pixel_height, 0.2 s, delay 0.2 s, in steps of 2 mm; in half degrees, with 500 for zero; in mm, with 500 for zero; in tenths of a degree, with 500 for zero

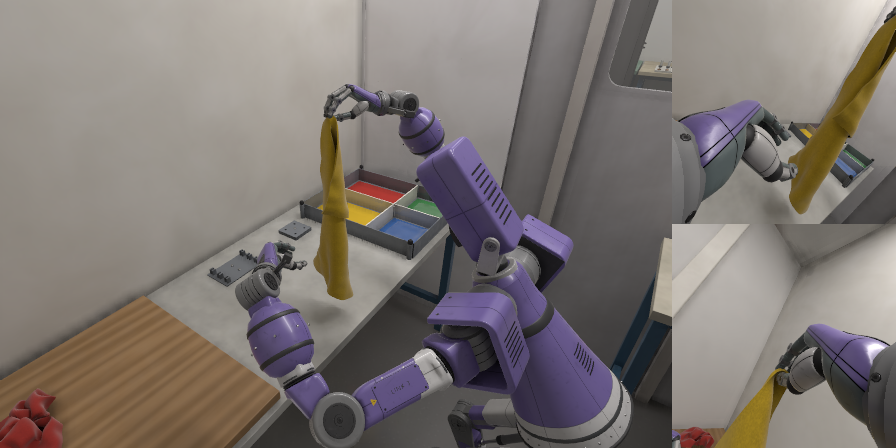R -16 321 1043, -76 47 -44, -49 -87 -9, 0, tips 14 43 122, 22 57 125, 4 54 124, -13 52 122. L -116 620 854, 59 51 63, 63 20 -75, 39, tips 15 -20 124, 21 -74 125, 4 -74 125, -13 -75 122. Base. Camera 1760, -1 52 85, 100 2 0

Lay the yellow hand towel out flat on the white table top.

R334116719500492500500t502513494i499489496m500498499r500500500 L293247577514501472499t500499500i500501500m500501500r500501500 B500500500
